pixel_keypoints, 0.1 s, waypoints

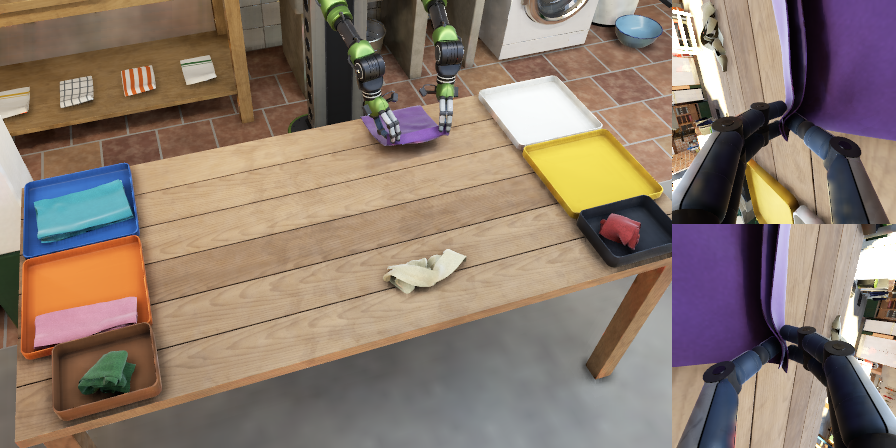R 182 -273 1995, 47 88 7, 39 -14 -91, 0, tips 0 -10 145, 12 5 147, -12 8 146. L 351 -313 2032, -3 100 -4, 3 4 100, 0, tips 0 9 146, 12 -6 147, -12 -5 147. Base. Camera 1393, 0 -67 -74

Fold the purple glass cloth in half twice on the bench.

R539321497554373499558369494t500507497i500493497m500496498 L608300496607356496608354496t500494498i500505498m500504498 B500500500
